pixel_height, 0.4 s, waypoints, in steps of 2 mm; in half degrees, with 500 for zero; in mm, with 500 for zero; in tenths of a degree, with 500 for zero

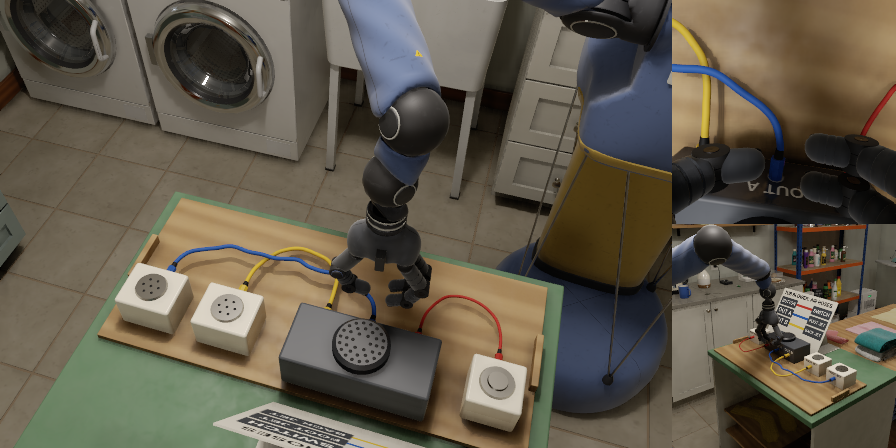R 77 911 602, -1 100 -5, 98 0 -18, 27, tips 0 -25 159, 15 24 160, -15 23 160. Base. Camera 1858, 0 77 64, 100 -1 0

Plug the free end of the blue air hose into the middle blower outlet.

R389243496501500500499t500500500i500500500m500500500
